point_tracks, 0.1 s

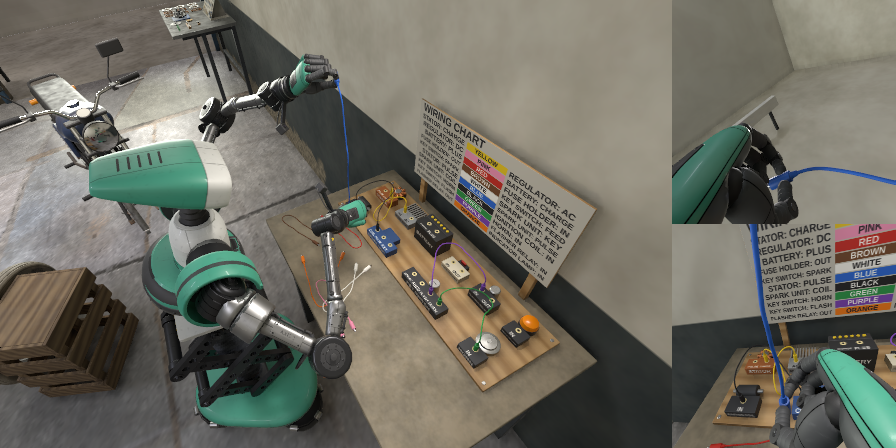R 43 -51 1133, -13 -5 99, 95 -30 11, 1, tips 17 34 106, 18 57 109, 7 44 68, -10 40 60, -21 40 55. L 12 -362 852, 100 -8 -4, 4 6 100, 0, tips 18 -36 106, 19 -56 107, 7 -45 62, -10 -43 56, -22 -42 51. Base. Camera 984, -8 -69 -72
0: (355.1, 207.5, 1.014)
1: (345.2, 208.3, 1.132)
2: (351.2, 206.4, 1.134)
3: (0.017, 0.034, 0.106)
4: (0.018, 0.057, 0.109)
5: (0.007, 0.044, 0.068)
6: (-0.010, 0.040, 0.060)
7: (-0.021, 0.040, 0.055)
10: (291.4, 80.7, 0.857)
11: (339.9, 77.9, 0.862)
12: (339.6, 73.9, 0.842)
13: (0.018, -0.036, 0.106)
14: (0.019, -0.056, 0.107)
15: (0.007, -0.045, 0.062)
16: (-0.010, -0.043, 0.056)
17: (-0.022, -0.042, 0.051)
base: (0.000, 0.000, 0.000)

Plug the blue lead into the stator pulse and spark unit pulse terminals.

0: (355.1, 207.4, 1.014)
1: (345.3, 208.3, 1.132)
2: (351.1, 206.5, 1.134)
3: (0.020, 0.052, 0.095)
4: (0.022, 0.039, 0.097)
5: (0.007, 0.044, 0.064)
6: (-0.010, 0.041, 0.058)
7: (-0.021, 0.041, 0.052)
13: (0.019, -0.050, 0.099)
14: (0.023, -0.040, 0.093)
17: (-0.021, -0.042, 0.051)
